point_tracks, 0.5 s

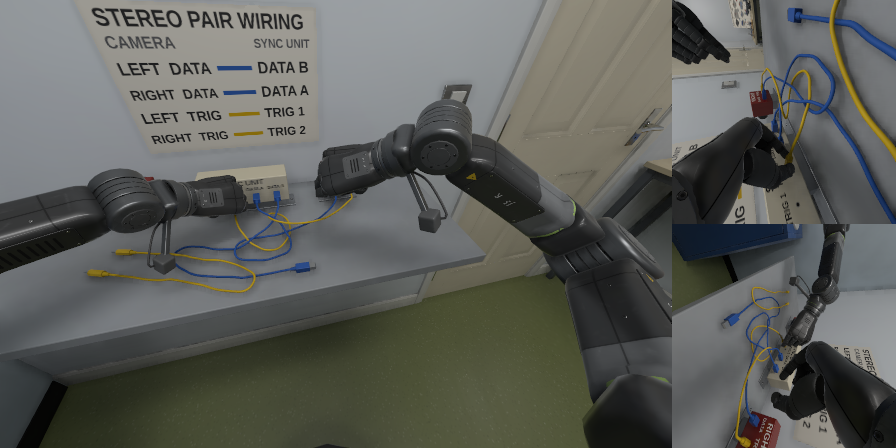R -3 -62 475, -19 8 98, -97 14 -20, 10, tips 15 29 124, 15 65 125, 6 44 74, -10 40 66, -22 39 60. L -236 -42 560, -21 -5 98, -97 15 -20, 1, tips 15 -37 125, 16 -60 125, 7 -45 63, -10 -43 56, -22 -42 51. Base. Camera 396, 2 -76 -65
0: (348.3, 173.9, 0.357)
1: (340.7, 190.3, 0.478)
2: (325.6, 192.1, 0.471)
3: (0.015, 0.029, 0.124)
4: (0.015, 0.065, 0.125)
5: (0.006, 0.044, 0.074)
6: (-0.010, 0.040, 0.066)
7: (-0.022, 0.039, 0.060)
10: (219.6, 203.1, 0.443)
11: (228.0, 205.5, 0.558)
12: (237.4, 204.3, 0.562)
13: (0.015, -0.037, 0.125)
14: (0.016, -0.060, 0.125)
15: (0.007, -0.045, 0.063)
16: (-0.010, -0.043, 0.056)
17: (-0.022, -0.042, 0.051)
base: (0.000, 0.000, 0.000)

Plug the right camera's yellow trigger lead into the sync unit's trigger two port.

0: (348.3, 173.9, 0.357)
1: (340.6, 190.3, 0.478)
2: (325.8, 192.1, 0.472)
6: (-0.010, 0.040, 0.065)
7: (-0.021, 0.039, 0.060)
10: (218.7, 200.5, 0.444)
11: (227.5, 204.8, 0.559)
12: (236.7, 203.7, 0.563)
13: (0.016, -0.046, 0.121)
14: (0.017, -0.051, 0.122)
17: (-0.021, -0.041, 0.052)
